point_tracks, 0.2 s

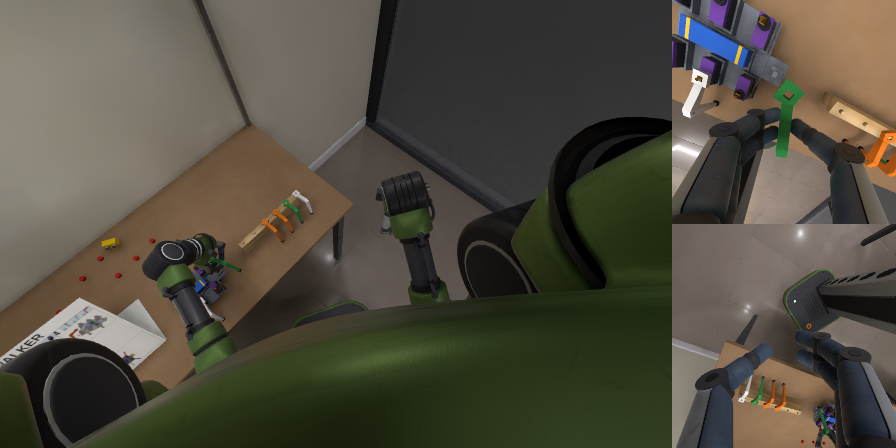R 144 -8 746, 2 49 87, -15 86 -49, 25, tips 0 -22 146, 12 21 147, -12 21 147. L -379 121 876, 2 42 91, 35 -85 39, 8, tips 0 14 145, 12 -11 147, -12 -11 147. Base. Camera 1006, 0 -38 -93
0: (394.9, 194.6, 0.642)
1: (387.8, 213.3, 0.757)
2: (386.9, 227.3, 0.735)
3: (0.000, -0.022, 0.146)
4: (0.012, 0.021, 0.147)
5: (-0.012, 0.021, 0.147)
10: (200.5, 248.0, 0.767)
11: (220.0, 256.5, 0.881)
12: (215.6, 264.3, 0.870)
13: (0.000, 0.014, 0.145)
14: (0.012, -0.011, 0.147)
15: (-0.012, -0.011, 0.147)
base: (0.000, 0.000, 0.000)

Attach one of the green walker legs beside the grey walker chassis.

0: (395.0, 194.6, 0.642)
1: (387.9, 213.2, 0.757)
2: (387.0, 227.3, 0.735)
3: (0.000, -0.022, 0.145)
4: (0.012, 0.020, 0.147)
10: (198.7, 270.2, 0.755)
11: (216.9, 277.5, 0.868)
12: (214.4, 283.6, 0.859)
13: (0.000, 0.006, 0.142)
14: (0.012, -0.004, 0.144)
15: (-0.012, -0.006, 0.144)
